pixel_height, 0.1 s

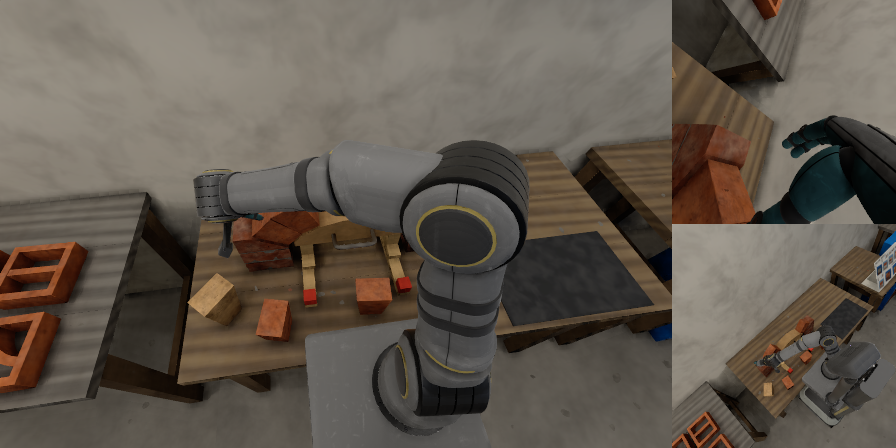R -199 492 380, 31 86 40, -88 10 46, 80, tips 13 -7 104, 18 86 105, 3 85 105. Base. Head -8 55. Camera 772, 0 82 57, 100 0 0

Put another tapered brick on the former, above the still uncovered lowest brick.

R232212281506470506501t500499500i500500500m500501500 B500500500
